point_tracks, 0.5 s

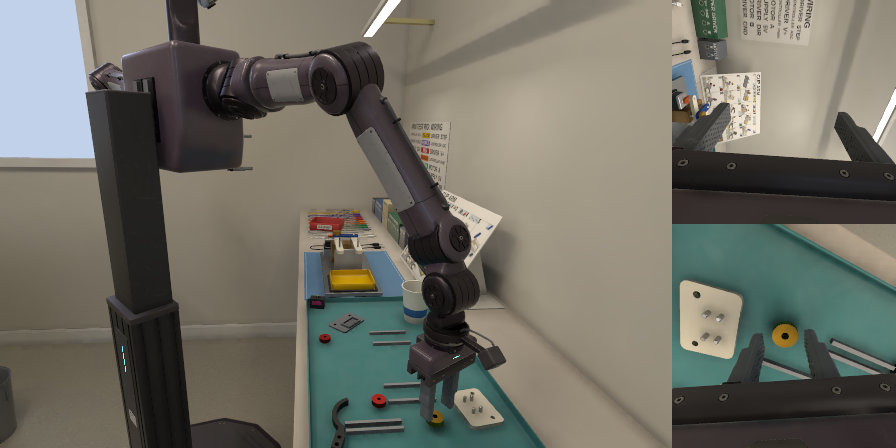R 169 302 617, -2 96 26, -82 13 -55, 41. L -335 -274 1423, 100 1 5, 2 -97 -26, 110. Base. Camera 1349, 2 -97 -26
0: (443.4, 340.7, 0.586)
1: (448.5, 396.9, 0.634)
2: (423.7, 411.8, 0.600)
10: (216.3, 151.2, 1.417)
11: (247.2, 134.2, 1.406)
12: (248.6, 168.6, 1.440)
base: (0.000, 0.000, 0.000)

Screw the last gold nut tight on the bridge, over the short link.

0: (441.4, 348.0, 0.590)
1: (446.7, 403.4, 0.638)
2: (422.0, 418.5, 0.604)
10: (216.3, 151.2, 1.418)
11: (247.1, 134.2, 1.407)
12: (248.7, 168.6, 1.440)
